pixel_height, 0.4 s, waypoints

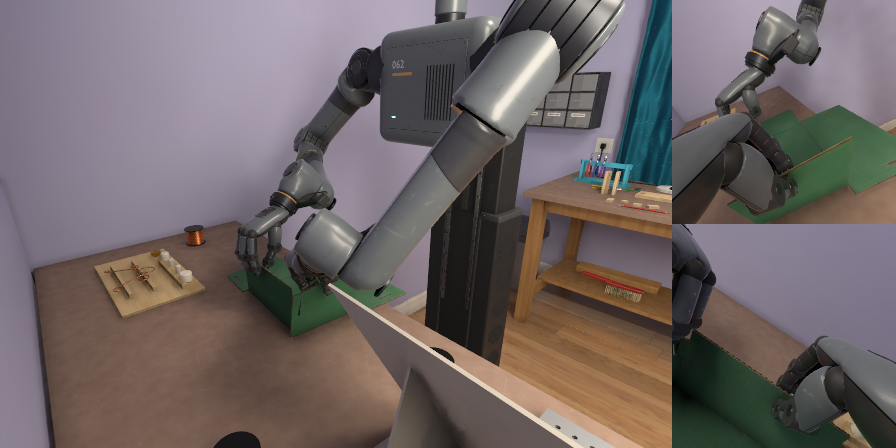R -166 353 720, -8 97 -24, -75 -22 -62, 0, tips 17 38 123, 24 53 124, 6 52 124, -13 51 119. L -31 344 631, 17 92 35, 59 19 -79, 0, tips 17 -35 123, 24 -49 124, 6 -50 122, -13 -50 121. Base. Camera 445, -1 34 94, 100 2 0

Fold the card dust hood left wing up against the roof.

R261268091500500500500t501512496i499489495m500494497r500498500 L321283101500500501500t503478491i499514493m500503498r500506497 B500500500
